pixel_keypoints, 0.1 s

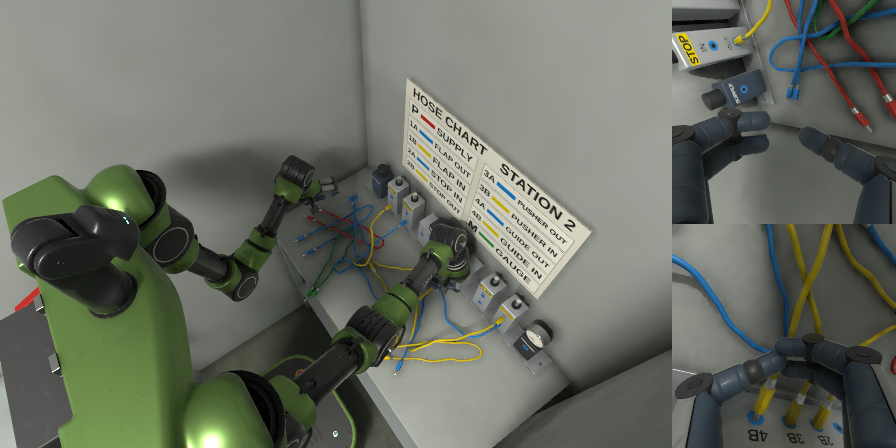R 304 187 1300, -23 50 83, -88 -47 3, 0, tips 0 -6 128, 12 1 129, -12 4 130. L -22 -96 1390, 61 7 79, -73 44 52, 23, tips 0 21 130, 12 -20 130, -12 -20 131. Base. Camera 1277, -10 -52 -85

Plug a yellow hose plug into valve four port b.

R617567498603592500594585501t500506496i500497498m500494497 L468447500487460502498449498t500499500i500500500m500500500
